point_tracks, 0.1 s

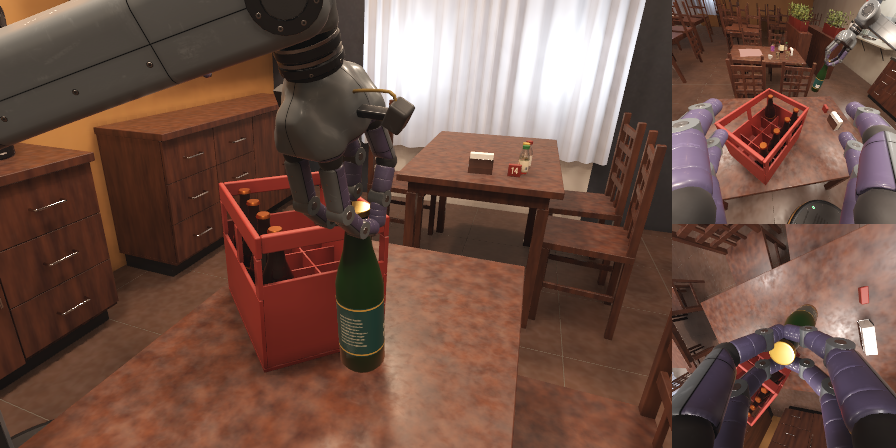R 24 -11 517, 25 72 65, -56 65 -51, 0, tips 23 -6 175, 22 6 175, -22 7 175, -22 -6 174. L -353 -358 1003, 76 55 -35, -54 24 -80, 151, tips 22 88 176, 22 -88 176, -22 -88 176, -22 88 176. Camera 1388, 0 -92 -38
0: (329.1, 122.5, 0.439)
1: (360.5, 208.2, 0.522)
2: (351.0, 219.4, 0.512)
3: (0.023, -0.006, 0.175)
4: (0.022, 0.006, 0.175)
5: (-0.022, 0.007, 0.175)
6: (-0.022, -0.006, 0.174)
10: (142.3, 38.9, 1.045)
11: (141.2, 59.3, 0.935)
12: (205.4, 62.7, 1.072)
13: (0.022, 0.088, 0.176)
14: (0.022, -0.088, 0.176)
15: (-0.022, -0.088, 0.176)
16: (-0.022, 0.088, 0.176)

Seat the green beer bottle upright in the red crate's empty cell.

0: (328.4, 119.1, 0.442)
1: (359.6, 204.8, 0.525)
2: (350.2, 215.9, 0.515)
3: (0.022, 0.023, 0.158)
4: (0.022, -0.032, 0.149)
5: (-0.022, -0.032, 0.149)
6: (-0.022, 0.031, 0.150)
10: (142.2, 38.8, 1.045)
11: (141.2, 59.2, 0.935)
12: (205.4, 62.6, 1.072)
